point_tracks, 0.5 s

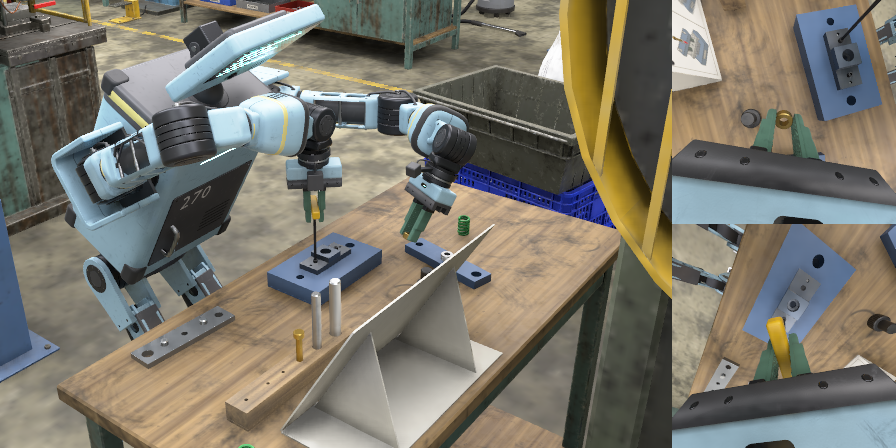R -45 -18 1732, 1 89 46, 99 -6 10, 15. L 157 19 1750, -42 88 23, -43 -41 80, 22. Base. Camera 940, -1 -89 -46
0: (312.5, 161.7, 1.677)
1: (305.2, 214.9, 1.731)
2: (322.0, 214.0, 1.734)
10: (434.3, 181.6, 1.723)
11: (404.0, 227.9, 1.767)
12: (414.0, 236.3, 1.733)
base: (0.000, 0.000, 0.000)

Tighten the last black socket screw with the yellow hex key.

0: (312.5, 158.3, 1.674)
1: (309.3, 212.5, 1.724)
2: (317.6, 210.2, 1.734)
10: (434.1, 181.5, 1.723)
11: (406.4, 229.9, 1.758)
12: (411.2, 234.0, 1.742)
